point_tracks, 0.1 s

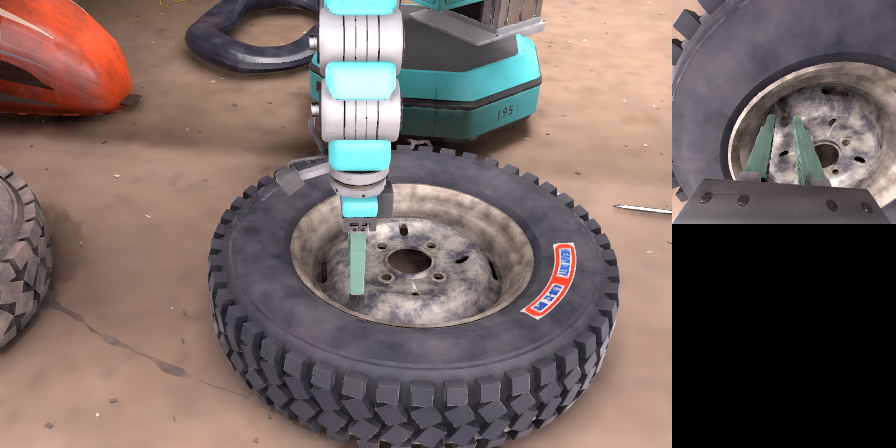R 25 67 948, 0 82 57, -5 -57 82, 22. Camera 714, 1 -82 -57
0: (356.7, 196.1, 0.879)
1: (356.0, 286.3, 0.931)
2: (353.7, 265.3, 0.965)

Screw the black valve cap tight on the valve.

0: (355.8, 195.9, 0.879)
1: (360.7, 285.7, 0.930)
2: (347.5, 266.3, 0.963)
